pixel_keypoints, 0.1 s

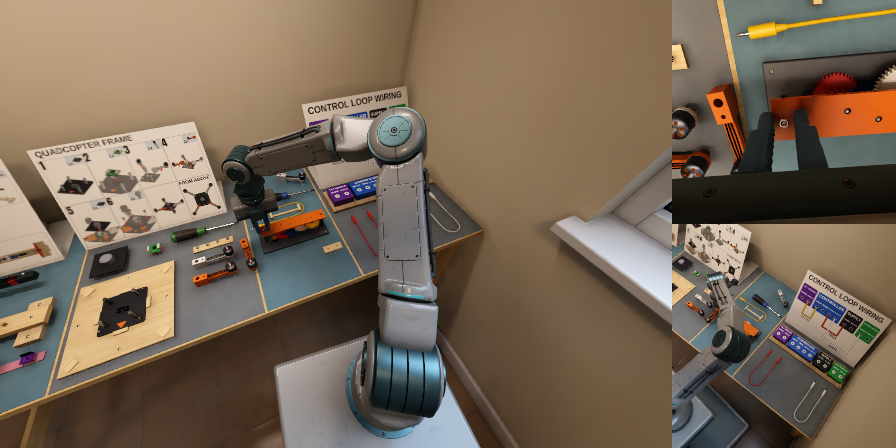R -218 11 752, 0 66 75, 92 -29 26, 17. Base. Camera 643, 0 -66 -75

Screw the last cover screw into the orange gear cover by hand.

R416460501419508499434500503 B500500500
